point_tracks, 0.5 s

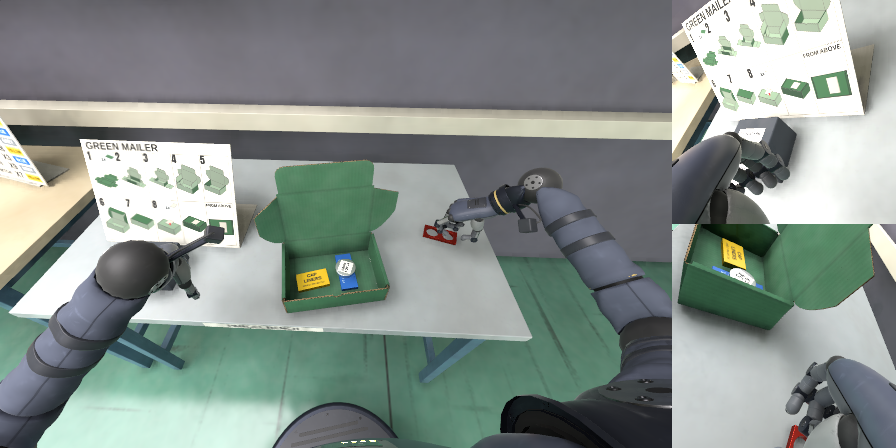R 314 36 678, 0 68 74, -93 -26 24, 18, tips 17 24 107, 17 70 108, 6 44 74, -10 41 66, -22 39 59. L -308 118 529, 0 66 75, 62 59 -52, 62, tips 15 -8 124, 21 -85 126, 4 -85 125, -13 -86 122, -28 -88 109. Base. Head -10 48. Camera 626, 0 -67 -74
0: (469.7, 203.8, 0.590)
1: (459.6, 238.5, 0.674)
2: (444.8, 234.6, 0.683)
3: (0.017, 0.024, 0.107)
4: (0.017, 0.070, 0.108)
5: (0.006, 0.044, 0.074)
6: (-0.010, 0.041, 0.066)
7: (-0.022, 0.039, 0.059)
10: (156.9, 245.1, 0.439)
11: (193.9, 293.7, 0.507)
12: (181.4, 266.0, 0.550)
13: (0.015, -0.008, 0.124)
14: (0.021, -0.085, 0.126)
15: (0.004, -0.085, 0.125)
16: (-0.013, -0.086, 0.122)
17: (-0.028, -0.088, 0.109)
base: (0.000, 0.000, 0.000)
head: (-0.174, 0.839)

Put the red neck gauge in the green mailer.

0: (458.0, 195.0, 0.677)
1: (449.6, 226.2, 0.762)
2: (437.9, 223.3, 0.770)
3: (0.017, 0.026, 0.105)
4: (0.017, 0.064, 0.107)
5: (0.006, 0.043, 0.073)
6: (-0.010, 0.040, 0.065)
7: (-0.021, 0.039, 0.059)
10: (156.8, 245.3, 0.439)
11: (193.9, 293.9, 0.507)
12: (181.4, 266.3, 0.550)
15: (0.004, -0.086, 0.125)
17: (-0.028, -0.087, 0.109)
head: (-0.173, 0.838)
